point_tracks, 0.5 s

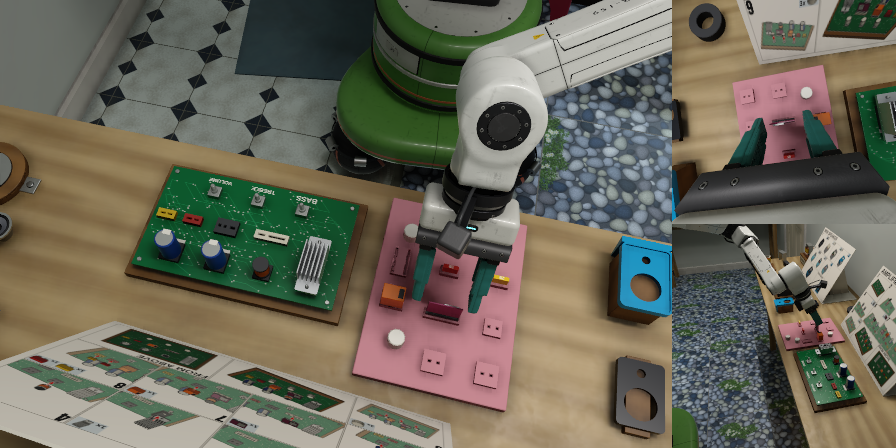R 125 76 680, -11 80 59, -97 -21 12, 52. Camera 1499, -1 -46 -89
0: (471.5, 202.4, 0.609)
1: (477.9, 297.5, 0.676)
2: (414.6, 283.1, 0.684)

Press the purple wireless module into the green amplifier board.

0: (475.9, 205.1, 0.611)
1: (482.1, 299.7, 0.677)
2: (418.9, 285.5, 0.686)
